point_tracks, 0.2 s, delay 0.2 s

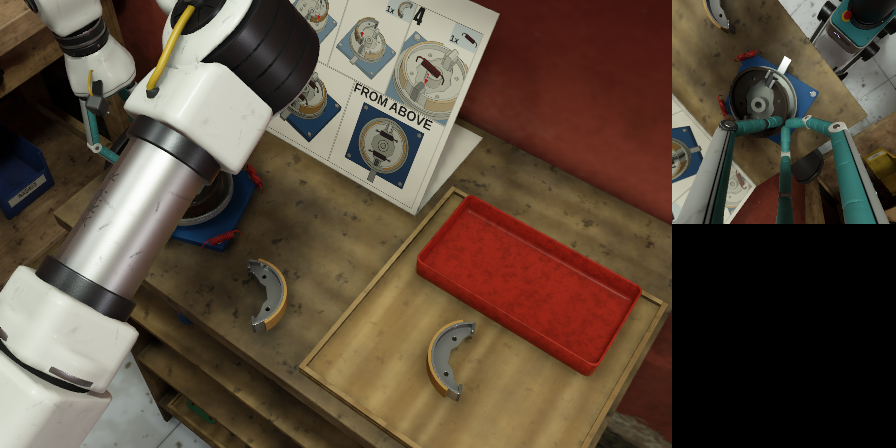R -262 -88 1041, 18 63 75, -93 -13 33, 4, tips 0 -9 200, 5 6 198, -6 6 198. Base. Camera 858, 0 -59 -81
0: (113.4, 94.5, 0.950)
1: (155.1, 160.9, 1.037)
2: (140.5, 159.1, 1.045)
3: (0.000, -0.009, 0.200)
4: (0.005, 0.006, 0.198)
5: (-0.006, 0.006, 0.198)
base: (0.000, 0.000, 0.000)

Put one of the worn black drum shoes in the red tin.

0: (159.7, 86.3, 0.902)
1: (197.9, 156.4, 0.990)
2: (184.8, 154.8, 0.996)
3: (0.000, 0.004, 0.195)
4: (-0.002, -0.002, 0.195)
5: (0.001, -0.001, 0.194)
